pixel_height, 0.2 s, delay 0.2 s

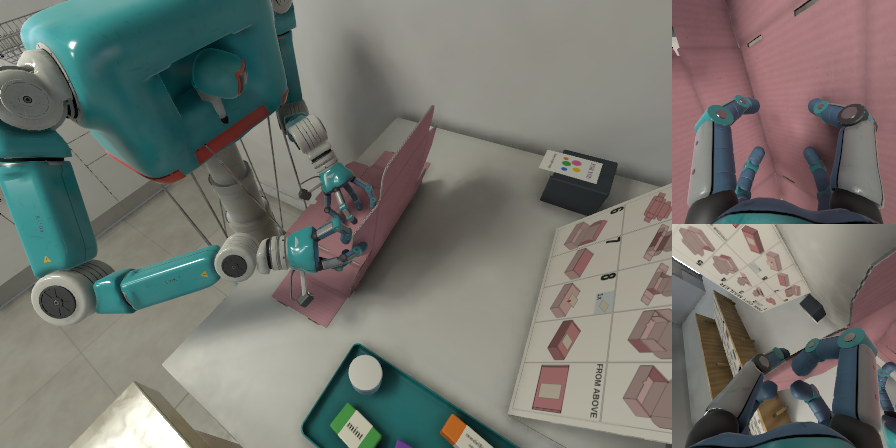R -7 457 333, 99 9 10, -10 1 100, 6, tips 0 0 123, 19 0 91, 0 19 91, -19 0 91. L -14 571 514, 44 76 -48, -89 46 -9, 72, tips 0 43 123, 43 0 123, 0 -43 123, -43 0 123. Base. Camera 605, -8 76 64, 99 11 0

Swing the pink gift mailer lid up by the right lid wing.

R351240151485501495499t500501500i500500500m500500500r500500500 L355213028501500500505t500504501i500500500m500500500r497500501
